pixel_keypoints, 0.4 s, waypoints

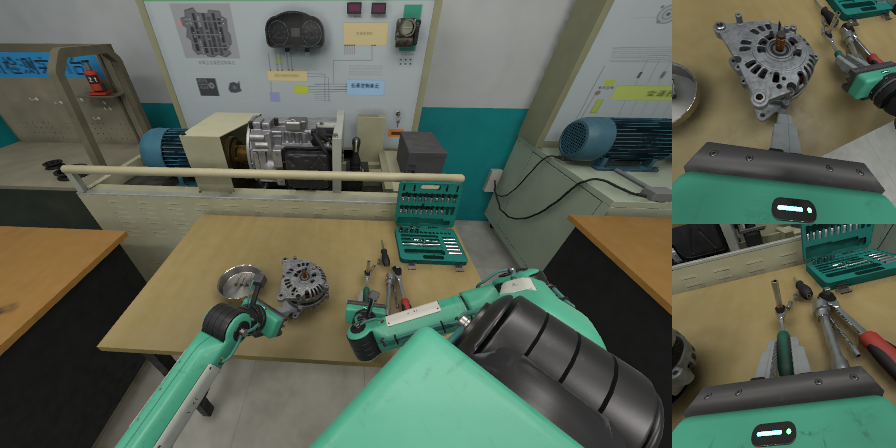R 98 232 834, 14 -27 95, 99 9 -12, 21. L -142 244 713, 39 19 90, 84 34 -43, 0. Camera 734, 0 -79 -62

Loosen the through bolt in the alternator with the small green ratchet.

R529622450527587455533588458 L420638497451632498446627498
